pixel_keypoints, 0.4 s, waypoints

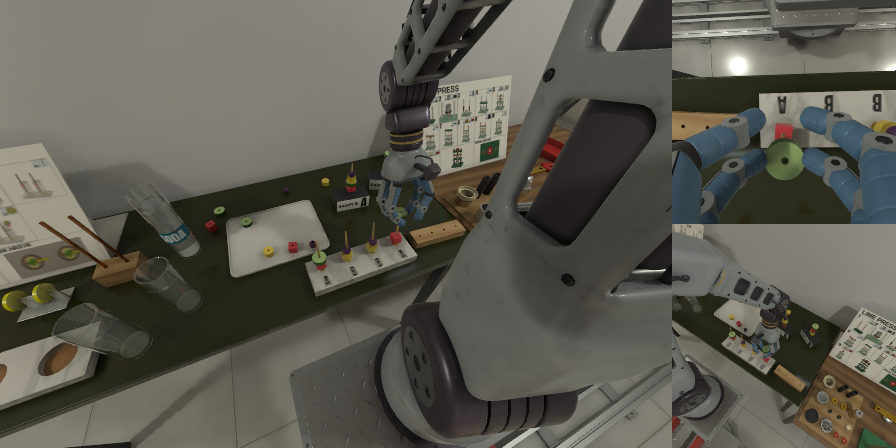R 156 -23 506, 15 83 54, -93 30 -20, 25, tips 18 -21 147, 18 20 147, -18 22 147, -18 -21 147. Base. Head -21 48. Camera 519, 0 -66 -75

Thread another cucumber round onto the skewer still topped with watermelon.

R565433571572499560558506564t500500499i500500500m500489497r500511497
